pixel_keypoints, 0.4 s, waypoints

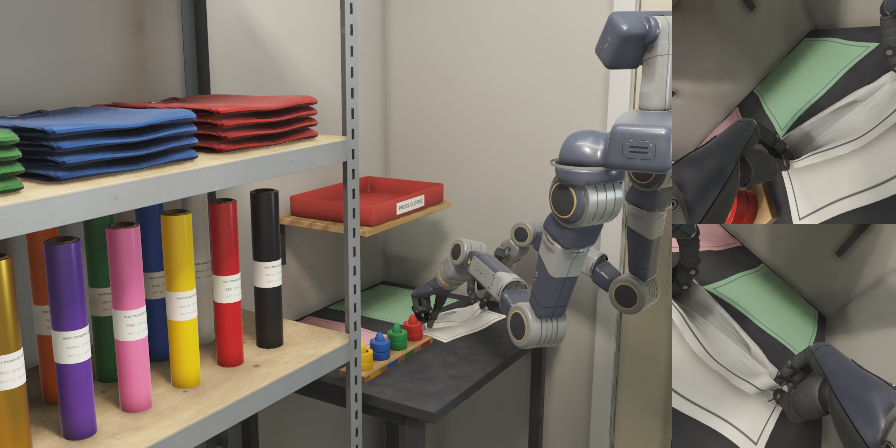R 383 210 2213, -1 97 24, -80 -15 58, 0, tips 17 42 122, 24 56 126, 4 54 125, -10 43 56, -22 42 51. L 237 245 2066, -1 97 25, 68 19 -71, 0, tips 12 -52 123, 22 -61 126, 6 -65 123, -10 -43 56, -22 -42 51. Base. Camera 1490, -2 -97 -22

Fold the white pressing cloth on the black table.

R645555501646621501639618501t502528486i495481491m501485491r500500500l501500501 L596581500t507470483i497522491m500510496r500500499l501501500 B500500500
